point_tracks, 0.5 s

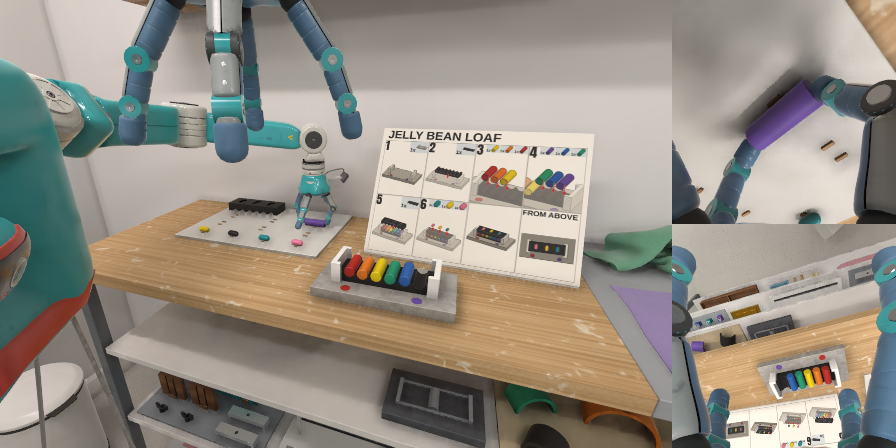R -61 -67 230, 1 93 37, -15 -36 92, 126, tips 0 -73 123, 72 0 123, 0 72 123, -72 0 123. L -56 -12 906, 1 93 36, 94 11 -32, 52, tips 0 33 123, 103 0 101, 0 -33 123, -104 0 100. Base. Camera 348, -1 -93 -37
0: (222.2, -100.3, 0.186)
1: (230.2, 138.3, 0.163)
2: (253.7, 117.0, 0.298)
3: (0.000, -0.073, 0.123)
4: (0.072, 0.000, 0.123)
5: (0.000, 0.072, 0.123)
6: (-0.072, 0.000, 0.123)
10: (312.8, 174.6, 0.862)
11: (326.9, 220.0, 0.894)
12: (302.1, 217.1, 0.917)
13: (0.000, 0.033, 0.123)
14: (0.103, 0.000, 0.101)
15: (0.000, -0.033, 0.123)
16: (-0.104, 0.000, 0.100)
base: (0.000, 0.000, 0.000)

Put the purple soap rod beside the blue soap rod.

0: (222.0, -100.3, 0.186)
1: (230.3, 138.4, 0.163)
2: (253.7, 117.1, 0.297)
10: (312.5, 165.9, 0.851)
11: (323.9, 211.9, 0.885)
12: (304.5, 209.5, 0.904)
13: (0.000, 0.025, 0.122)
14: (0.104, 0.000, 0.101)
15: (0.000, -0.021, 0.120)
16: (-0.106, 0.000, 0.098)
